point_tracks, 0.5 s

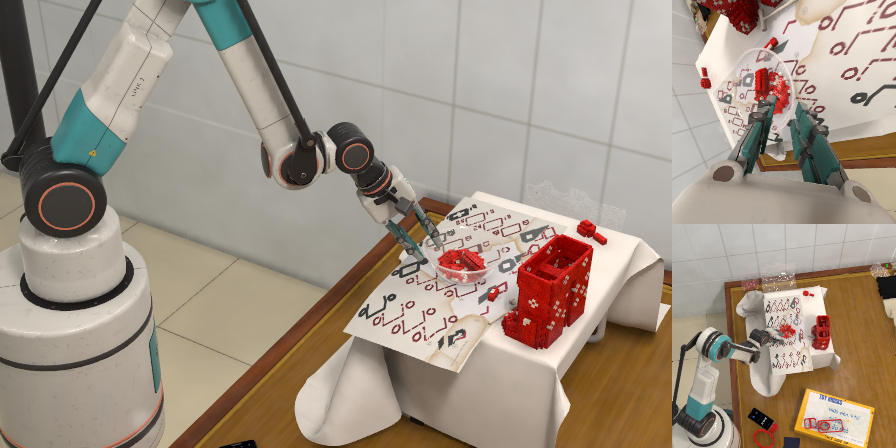R 158 29 1938, 54 63 56, -81 58 13, 30. Camera 1449, -1 -84 -55
0: (387.6, 196.8, 1.871)
1: (432.2, 230.9, 1.935)
2: (410.0, 246.6, 1.941)

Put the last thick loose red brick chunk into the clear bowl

0: (422.6, 156.7, 1.884)
1: (471.6, 188.2, 1.947)
2: (441.0, 217.8, 1.936)
